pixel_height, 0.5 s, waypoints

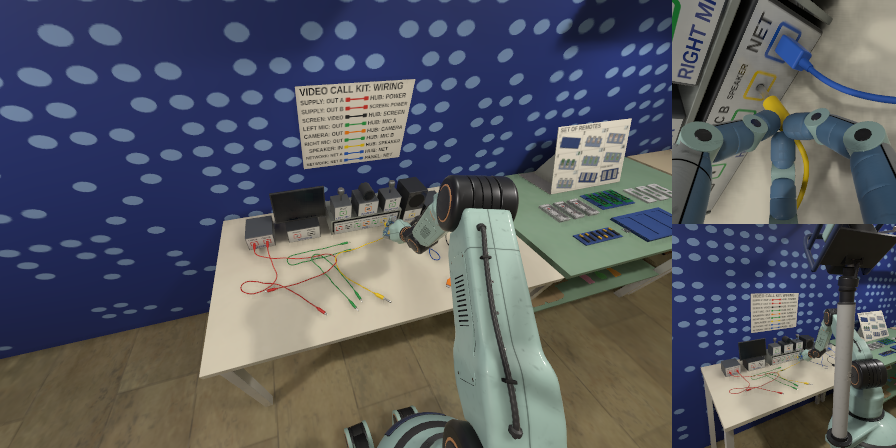R 230 688 691, -21 57 79, 14 82 -56, 3, tips 0 -12 147, 8 3 143, -7 3 143. Base. Head -14 44. Camera 731, 0 69 72, 100 0 0

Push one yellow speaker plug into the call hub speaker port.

R386224043521500505497t500499500i493498496m507498496 B500500500
